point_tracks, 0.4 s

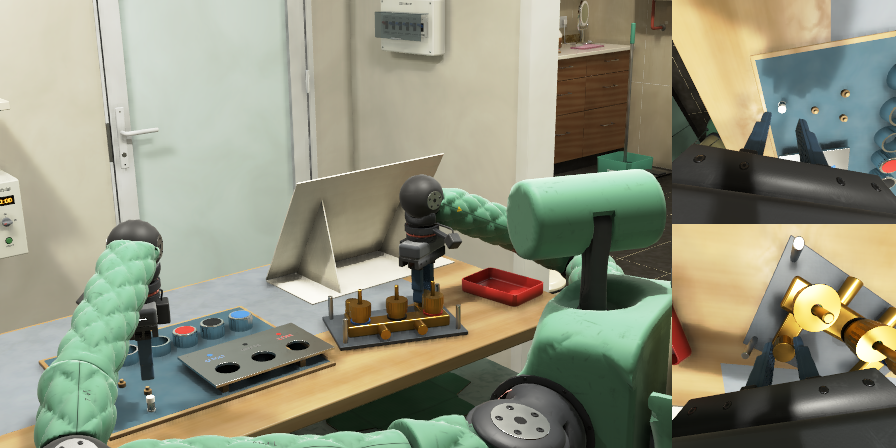R 180 144 1872, 4 96 28, -57 26 -78, 27. L -312 235 1500, 3 96 29, -23 -28 93, 35. Camera 737, -3 -96 -29
0: (421.1, 237.5, 1.838)
1: (427.7, 289.4, 1.891)
2: (416.2, 296.6, 1.854)
10: (139.0, 297.8, 1.465)
11: (145.4, 358.5, 1.525)
12: (146.5, 372.7, 1.474)

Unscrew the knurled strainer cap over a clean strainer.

0: (421.0, 237.4, 1.837)
1: (420.9, 289.1, 1.892)
2: (423.0, 296.4, 1.852)
10: (139.4, 297.4, 1.465)
11: (145.7, 358.3, 1.525)
12: (146.9, 372.4, 1.474)
